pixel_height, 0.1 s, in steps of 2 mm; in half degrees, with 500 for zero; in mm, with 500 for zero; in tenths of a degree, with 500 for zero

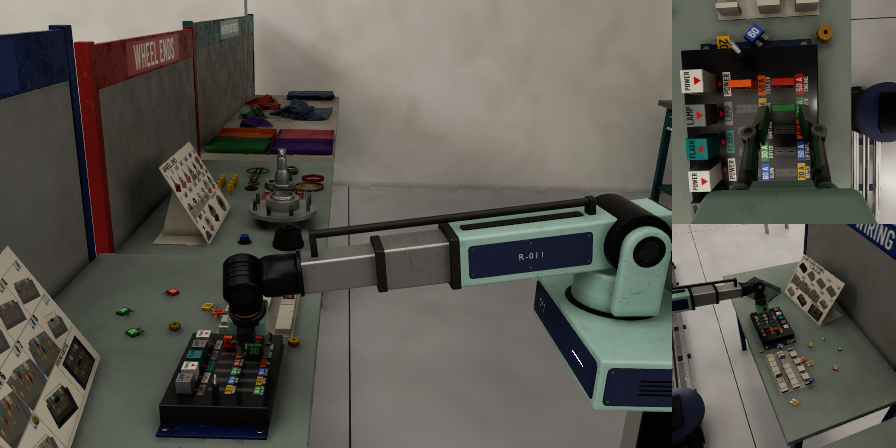R -154 658 1154, 0 87 50, 100 1 -2, 38. Base. Camera 1578, 1 32 95, 100 -2 0

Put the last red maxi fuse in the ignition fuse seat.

R251336471498501501500
